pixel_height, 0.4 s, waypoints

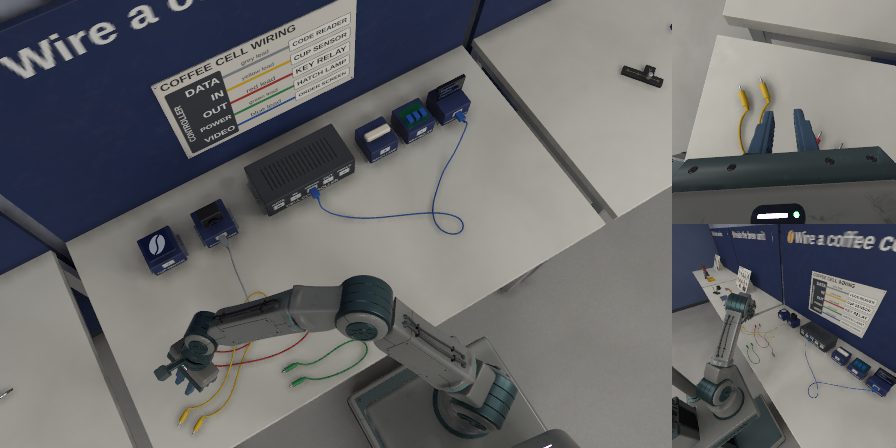R -353 1353 135, -36 86 -37, -72 -1 69, 23. Base. Camera 1441, -1 93 36, 100 1 0

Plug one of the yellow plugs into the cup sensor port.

R181407068498471501500 B500500500
